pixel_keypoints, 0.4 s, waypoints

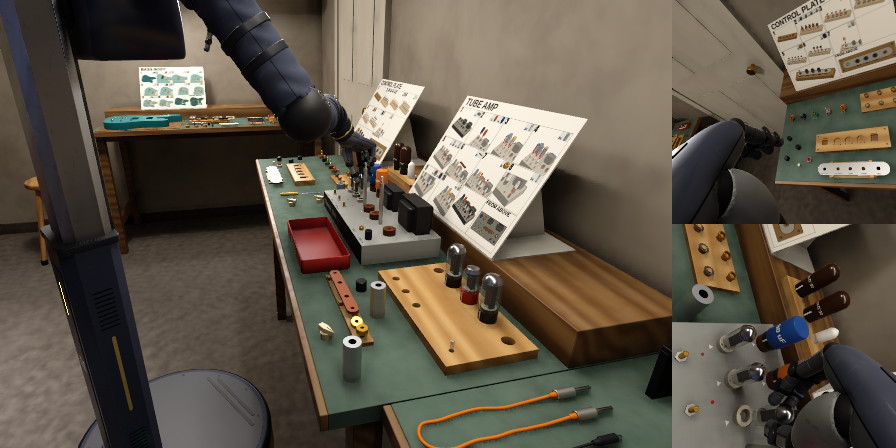R 69 -127 1162, 21 95 23, 60 -31 74, 13, tips 16 31 124, 24 58 125, 6 59 125, -10 43 56, -22 41 51. L -354 -557 1334, 0 92 38, -72 27 -64, 96, tips 15 12 123, 21 -106 124, 4 -106 125, -13 -107 122, -28 -104 102. Base. Camera 450, 0 -92 -38

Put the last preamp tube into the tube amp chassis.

R515366500522432505526430497t500516495i499494498m499489495r499500499l501499500 L384173499 B500500500
